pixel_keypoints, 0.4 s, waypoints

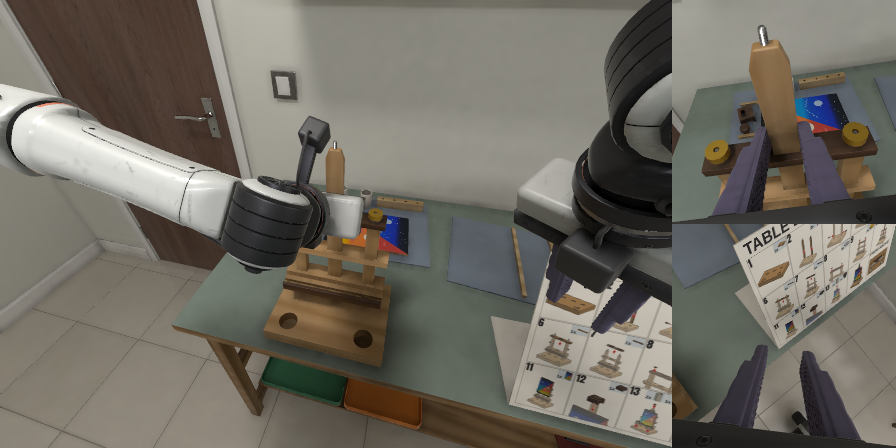R 263 85 295, 41 58 70, 49 51 -71, 34. L -4 -38 476, 20 -14 97, 97 16 -18, 29. Base. Head 15 40. Camera 1377, 0 -77 -64

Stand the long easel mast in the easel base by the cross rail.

R775529499 L478477505502469510491467499 B500500500 E500500
